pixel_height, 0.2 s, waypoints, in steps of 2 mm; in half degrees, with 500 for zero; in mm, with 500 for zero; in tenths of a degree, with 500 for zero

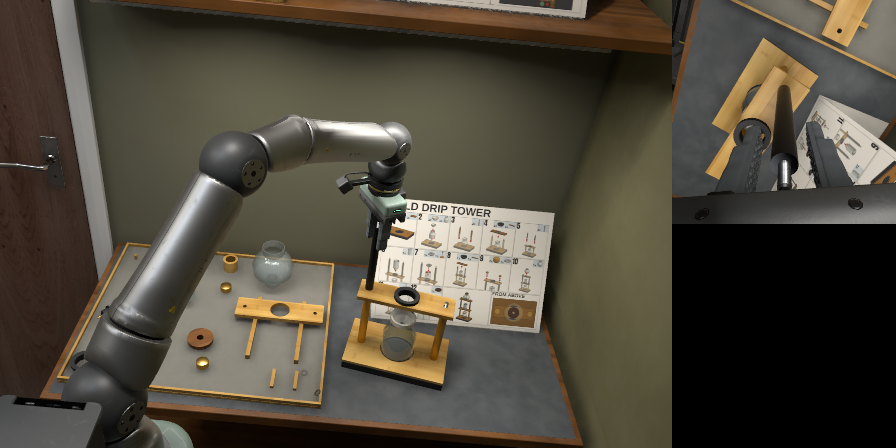R 152 803 1068, 0 100 0, -43 0 90, 34. Base. Camera 1910, 5 59 81, 100 -8 0

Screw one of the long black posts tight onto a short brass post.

R375237554500500500466 B500500500
